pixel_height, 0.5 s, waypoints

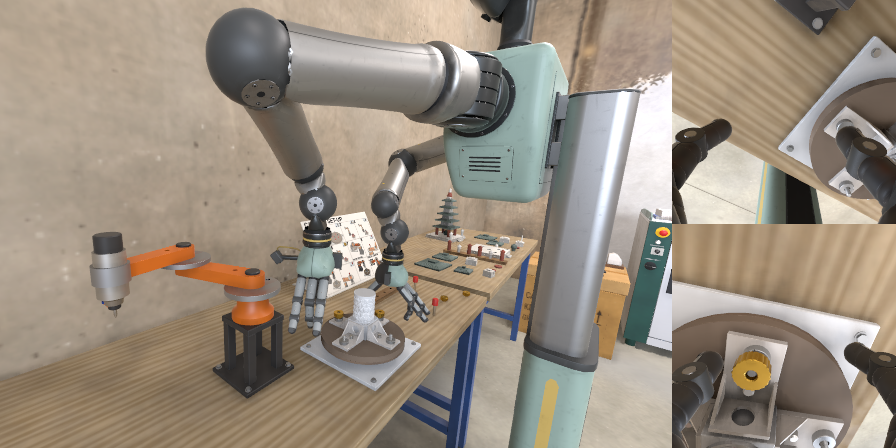R 167 416 852, 0 100 0, 92 0 -38, 86, tips 0 -53 145, 23 103 129, 0 50 146, -23 103 129. L -33 317 641, 0 100 0, 14 0 99, 74, tips 0 47 145, 23 -101 131, 0 -45 146, -23 -101 131. Base. Camera 496, 1 19 98, 100 -4 0

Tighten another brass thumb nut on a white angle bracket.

R380310079498484496473t500512493i500500500m500485488r500500500 L314309180500500500501t500500500i500497497m500501500r500498498 B500500500
